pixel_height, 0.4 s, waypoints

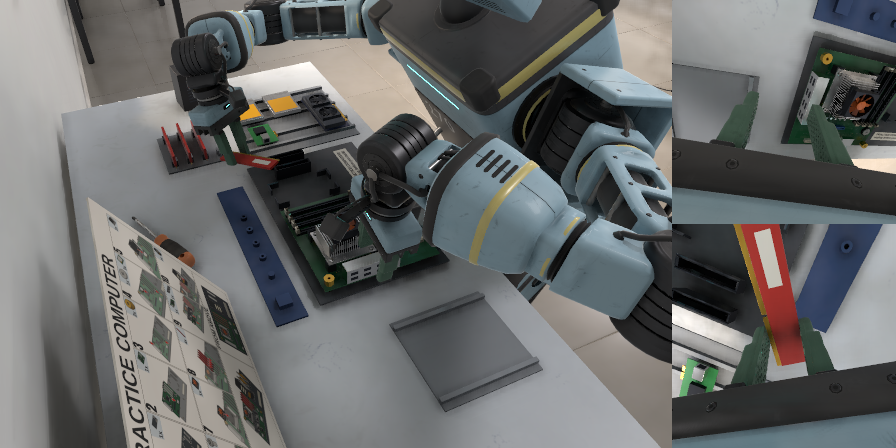R -211 649 947, 23 97 -11, -52 3 -85, 31. L 45 568 569, -8 98 20, -40 -22 89, 51. Base. Camera 732, -1 66 75, 100 2 0

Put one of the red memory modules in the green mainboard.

R235162086479480508495 L340236162518500508494 B500500500
